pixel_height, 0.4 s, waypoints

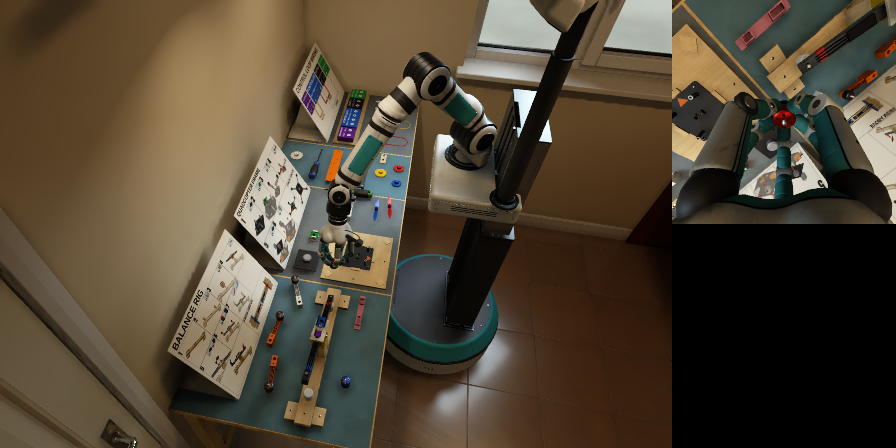R 6 1219 896, -6 94 -33, -98 1 20, 20, tips 0 -18 146, 18 -6 147, 11 15 146, -10 14 146, -17 -6 145. Base. Camera 1378, 1 76 65, 100 -1 0

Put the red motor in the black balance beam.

R331278143499500500499t500528481i462515468m480466469r524468469l534510472 B500500500
